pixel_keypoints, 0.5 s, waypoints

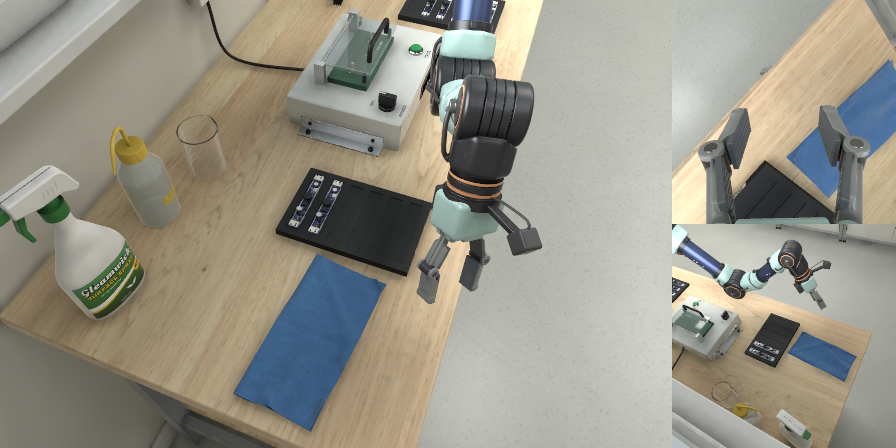R 148 80 662, -10 87 48, -87 16 -47, 60. Base. Camera 703, -1 -59 -81

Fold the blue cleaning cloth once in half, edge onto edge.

done
